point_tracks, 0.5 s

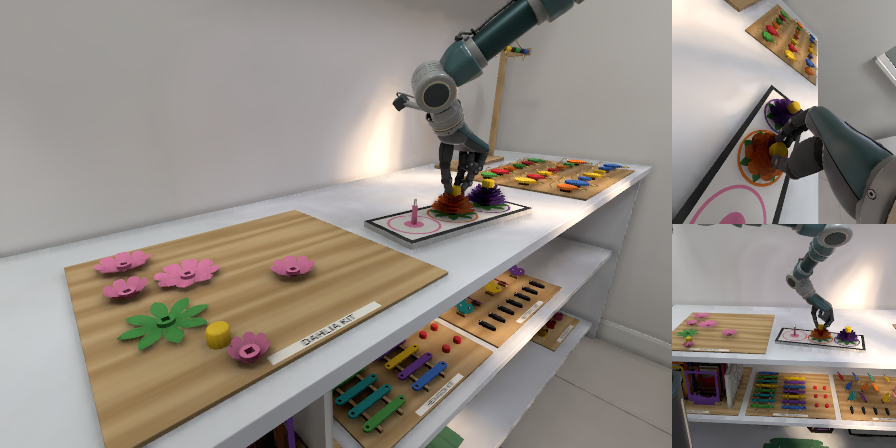R 253 -82 738, 2 94 35, 84 -20 50, 18, tips 16 29 125, 23 62 125, 6 62 126, -10 43 55, -22 42 51. Base. Camera 261, -2 -94 -35
0: (460.0, 125.9, 0.696)
1: (447.8, 185.7, 0.728)
2: (459.9, 183.0, 0.747)
3: (0.016, 0.029, 0.125)
4: (0.023, 0.062, 0.125)
5: (0.006, 0.062, 0.126)
6: (-0.010, 0.043, 0.055)
7: (-0.022, 0.042, 0.051)
base: (0.000, 0.000, 0.000)

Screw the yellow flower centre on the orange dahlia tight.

0: (460.0, 125.7, 0.696)
1: (449.1, 184.7, 0.735)
2: (458.8, 183.7, 0.741)
3: (0.017, 0.044, 0.121)
4: (0.023, 0.056, 0.123)
5: (0.006, 0.055, 0.123)
